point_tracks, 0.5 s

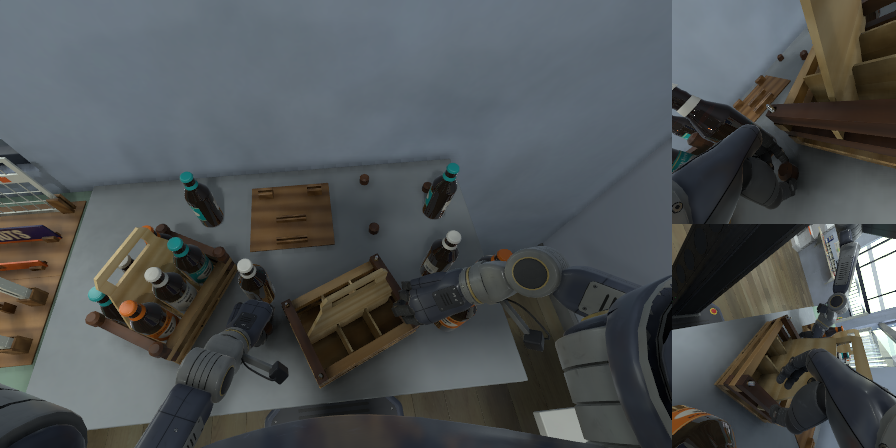R 154 149 636, -15 11 98, -89 42 -18, 30, tips 15 24 125, 24 69 125, 6 69 125, -10 40 66, -22 39 60. L -156 232 736, 1 47 88, -23 86 -45, 12, tips 15 -28 124, 16 -65 125, 6 -44 68, -9 -40 60, -21 -39 55. Base. Head -6 60. Camera 773, 0 -50 -87
0: (443.5, 309.0, 0.518)
1: (425.1, 294.2, 0.641)
2: (403.4, 306.1, 0.632)
3: (0.015, 0.024, 0.125)
4: (0.024, 0.069, 0.125)
5: (0.006, 0.069, 0.125)
6: (-0.010, 0.040, 0.066)
7: (-0.022, 0.039, 0.060)
10: (253.3, 314.8, 0.630)
11: (263.2, 333.8, 0.728)
12: (267.8, 319.7, 0.743)
13: (0.015, -0.028, 0.124)
14: (0.016, -0.065, 0.125)
15: (0.006, -0.044, 0.068)
16: (-0.009, -0.040, 0.060)
17: (-0.021, -0.039, 0.055)
base: (0.000, 0.000, 0.000)
head: (-0.100, 1.050)

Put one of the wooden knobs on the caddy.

0: (443.4, 308.9, 0.518)
1: (425.1, 294.2, 0.641)
2: (403.3, 306.1, 0.632)
7: (-0.021, 0.039, 0.059)
10: (250.5, 311.3, 0.607)
11: (262.0, 328.7, 0.709)
12: (265.0, 319.5, 0.718)
13: (0.016, -0.039, 0.122)
14: (0.017, -0.055, 0.123)
15: (0.006, -0.044, 0.063)
16: (-0.010, -0.042, 0.056)
17: (-0.021, -0.041, 0.052)
head: (-0.102, 1.049)
